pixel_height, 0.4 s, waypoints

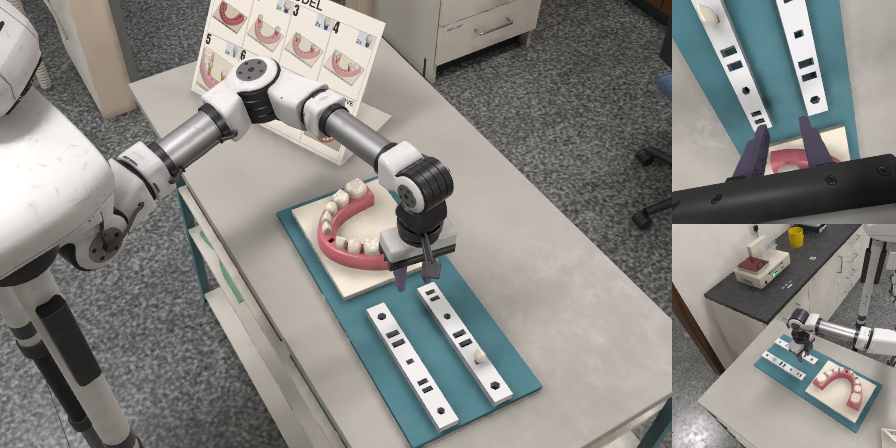R 113 1014 758, -1 100 0, -94 -1 -35, 36. Base. Camera 1121, -1 76 65, 100 1 0

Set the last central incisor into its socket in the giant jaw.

R482341085500490499500
